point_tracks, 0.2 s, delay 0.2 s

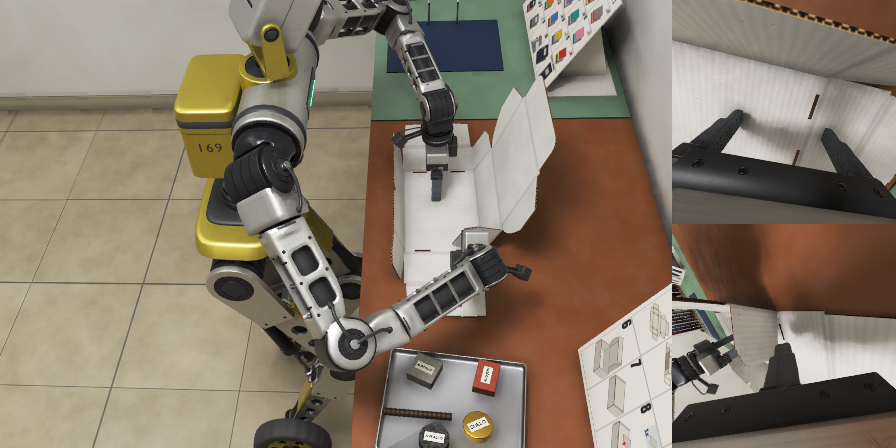R 264 63 1502, 2 -6 100, 0 100 6, 0. L 227 -106 1707, 8 67 74, 6 -74 67, 109. Base. Camera 1221, -7 -67 -74
0: (476.1, 260.4, 1.382)
1: (466.2, 249.1, 1.501)
2: (466.1, 259.0, 1.502)
10: (435.7, 137.0, 1.618)
11: (433.6, 157.3, 1.750)
12: (435.3, 197.0, 1.664)
base: (0.000, 0.000, 0.000)

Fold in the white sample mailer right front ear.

0: (453.1, 276.4, 1.366)
1: (450.1, 262.8, 1.485)
2: (449.9, 272.8, 1.486)
10: (435.6, 140.6, 1.626)
11: (433.4, 160.3, 1.758)
12: (435.2, 200.2, 1.671)
